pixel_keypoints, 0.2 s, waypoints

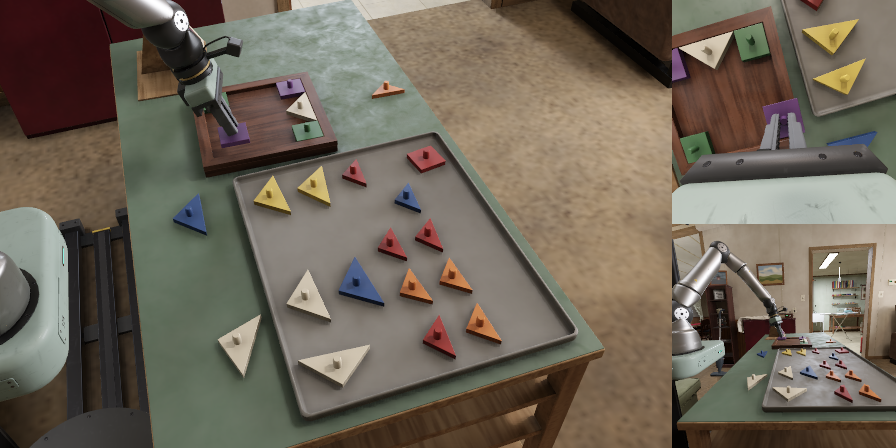R -198 -184 1191, 37 64 68, 9 70 -71, 11. Base. Camera 800, -5 -70 -71

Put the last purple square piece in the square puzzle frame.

R354278514388347510387356517
